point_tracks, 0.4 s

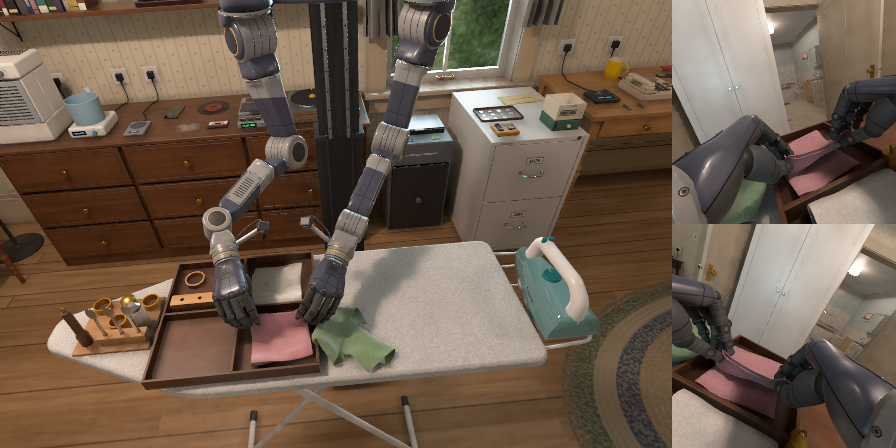R -182 209 888, 35 91 24, 10 21 -97, 0, tips 16 40 124, 22 54 126, 4 51 125, -13 53 122, -28 54 110. L -74 199 892, -48 86 19, 0 -21 98, 0, tips 14 -39 125, 21 -52 126, 4 -54 125, -13 -53 122, -29 -55 110. Base. Camera 1649, -5 -77 -64
0: (230.3, 269.8, 0.860)
1: (253.1, 315.5, 0.898)
2: (252.2, 319.5, 0.878)
3: (0.016, 0.040, 0.124)
4: (0.022, 0.054, 0.126)
5: (0.004, 0.051, 0.125)
6: (-0.013, 0.053, 0.122)
7: (-0.028, 0.054, 0.110)
10: (327.1, 267.3, 0.870)
11: (302.0, 310.6, 0.902)
12: (301.3, 314.4, 0.883)
13: (0.014, -0.039, 0.125)
14: (0.021, -0.052, 0.126)
15: (0.004, -0.054, 0.125)
16: (-0.013, -0.053, 0.122)
17: (-0.029, -0.055, 0.110)
base: (0.000, 0.000, 0.000)

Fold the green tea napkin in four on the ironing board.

0: (231.0, 269.2, 0.862)
1: (254.2, 312.5, 0.911)
2: (252.3, 321.1, 0.869)
3: (0.015, 0.027, 0.124)
4: (0.021, 0.066, 0.125)
5: (0.004, 0.066, 0.125)
6: (-0.013, 0.066, 0.121)
7: (-0.027, 0.068, 0.109)
10: (326.5, 265.8, 0.872)
11: (301.9, 307.0, 0.916)
12: (300.2, 315.2, 0.873)
13: (0.015, -0.028, 0.124)
14: (0.021, -0.065, 0.126)
15: (0.004, -0.065, 0.126)
16: (-0.013, -0.066, 0.122)
17: (-0.027, -0.068, 0.109)
